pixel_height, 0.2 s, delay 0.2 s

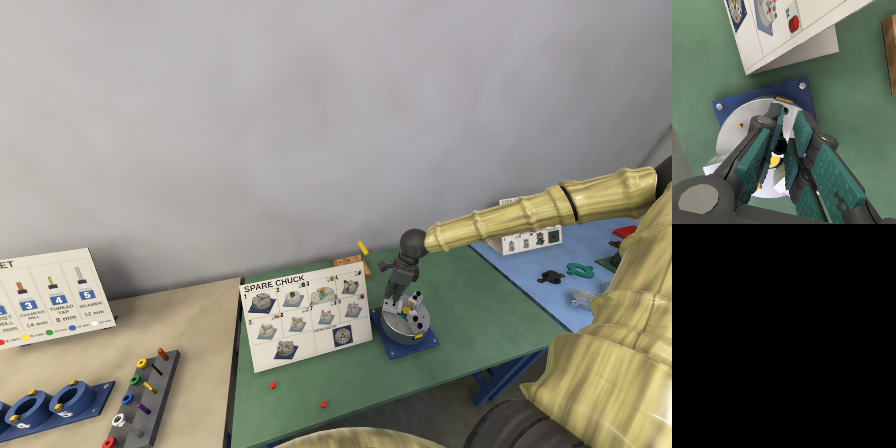R 199 644 515, -13 99 4, 27 0 96, 13. Base. Camera 834, 0 57 82, 100 0 0

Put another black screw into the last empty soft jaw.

R392292185499500502487 B500500500
